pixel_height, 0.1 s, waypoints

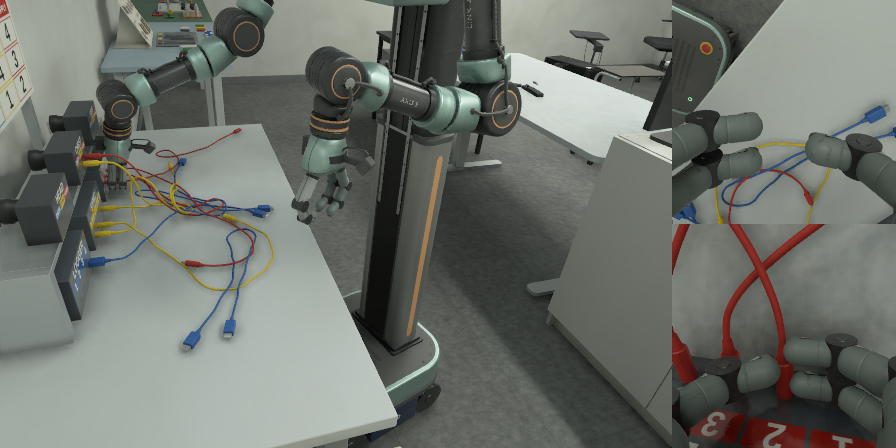R -523 561 1049, -25 95 17, 30 24 -92, 3, tips 0 -11 130, 12 8 131, -12 11 132. L -11 409 671, -8 100 -4, -54 -7 -84, 24, tips 0 21 129, 12 -20 131, -12 -20 130. Base. Camera 580, 2 53 85, 100 -5 0

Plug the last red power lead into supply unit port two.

R115181022500500501497t500500497i500503498m500500496 L316216171500499500501t500501500i500500500m500500500 B500500500
